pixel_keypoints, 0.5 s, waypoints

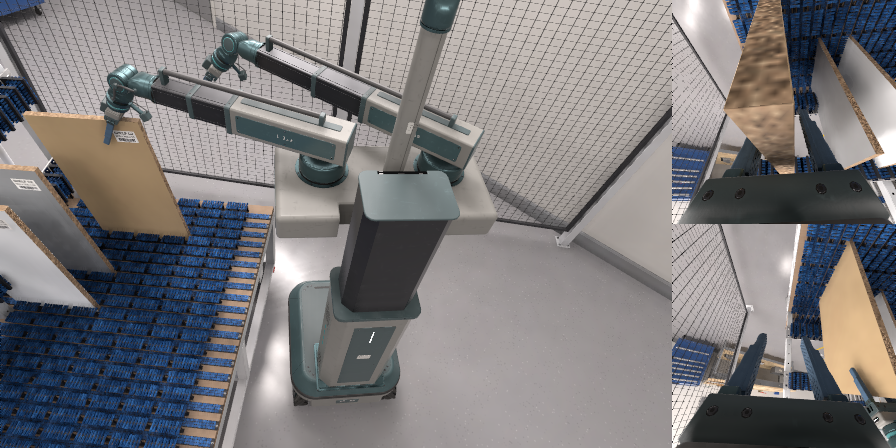R -470 -464 1496, -66 41 63, -11 78 -62, 50. L -701 -278 1351, -52 49 70, -10 78 -62, 44. Camera 2076, 10 -61 -79

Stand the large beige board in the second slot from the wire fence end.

R381266500 L220314498213364499224345499
